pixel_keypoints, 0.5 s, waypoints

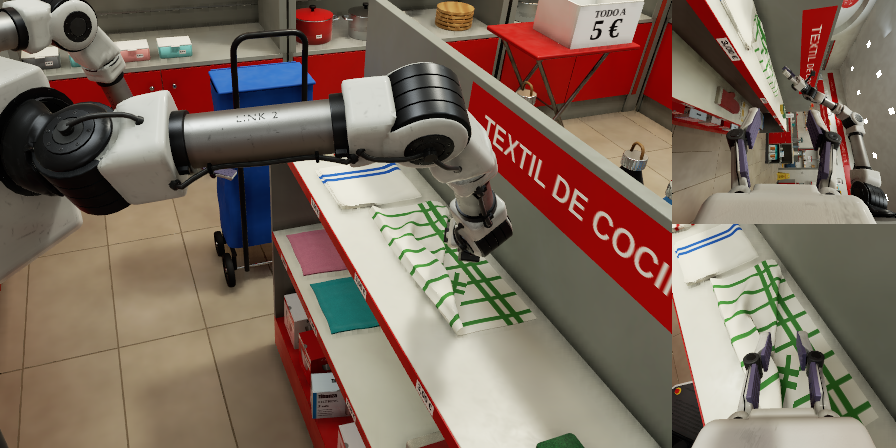R 236 27 1169, 5 9 99, 99 12 -6, 33. L -230 -134 1327, 93 27 -23, 3 -72 -70, 60. Camera 1686, 3 -81 -59

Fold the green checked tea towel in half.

R639529482613535483641538484 L343385500391383500394426500
